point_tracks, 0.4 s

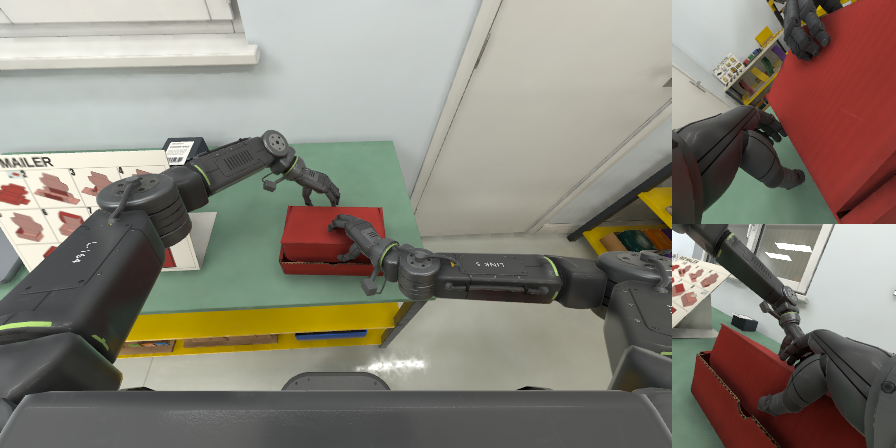R 3 39 571, -56 24 79, -32 -95 6, 56, tips 16 3 104, 18 70 105, 3 72 105, -11 71 102, -23 68 92. L -39 -51 696, 13 64 76, -98 -2 18, 50, tips 12 -8 104, 18 -70 106, 3 -71 105, -10 -71 102, -23 -73 92. Base. Head 0 54. Camera 1362, 0 -58 -81
0: (372.1, 228.7, 0.476)
1: (341.5, 256.1, 0.569)
2: (330.9, 224.5, 0.573)
3: (0.016, 0.003, 0.104)
4: (0.018, 0.070, 0.105)
5: (0.003, 0.072, 0.105)
6: (-0.011, 0.071, 0.102)
7: (-0.023, 0.068, 0.092)
10: (312.3, 170.1, 0.605)
11: (308.8, 204.4, 0.703)
12: (333.1, 204.6, 0.690)
13: (0.012, -0.008, 0.104)
14: (0.018, -0.070, 0.106)
15: (0.003, -0.071, 0.105)
16: (-0.010, -0.071, 0.102)
17: (-0.023, -0.073, 0.092)
base: (0.000, 0.000, 0.000)
head: (-0.001, 0.949)

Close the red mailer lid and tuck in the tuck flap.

0: (363.6, 214.2, 0.471)
1: (341.7, 252.4, 0.555)
2: (331.4, 228.9, 0.574)
3: (0.013, 0.013, 0.104)
4: (0.018, 0.068, 0.105)
5: (0.003, 0.070, 0.105)
6: (-0.010, 0.071, 0.102)
10: (312.3, 170.2, 0.605)
11: (308.7, 204.5, 0.703)
12: (333.1, 204.7, 0.690)
14: (0.019, -0.070, 0.106)
15: (0.004, -0.070, 0.105)
17: (-0.023, -0.072, 0.092)
head: (-0.003, 0.948)
